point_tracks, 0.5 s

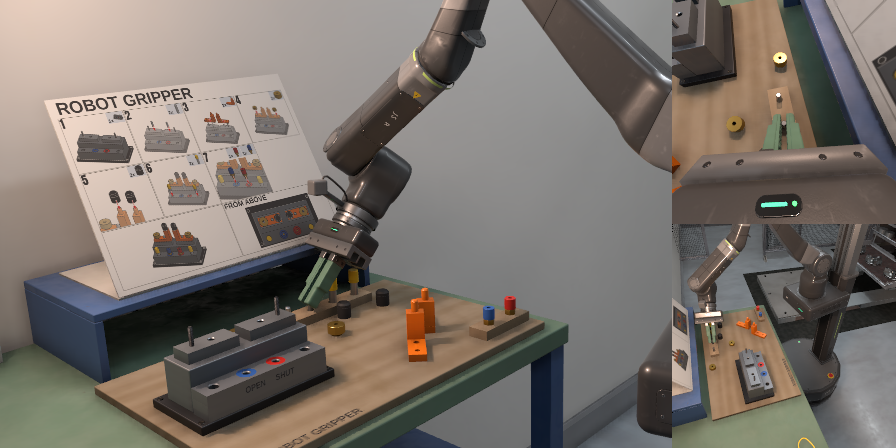R -38 111 1211, -49 85 -18, -58 -16 80, 7. Base. Camera 1308, -6 -97 -25
0: (348.4, 229.0, 1.233)
1: (314.5, 298.8, 1.201)
2: (304.8, 294.6, 1.222)
base: (0.000, 0.000, 0.000)

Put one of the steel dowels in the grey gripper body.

0: (347.6, 218.1, 1.228)
1: (312.3, 287.3, 1.198)
2: (304.9, 284.3, 1.214)
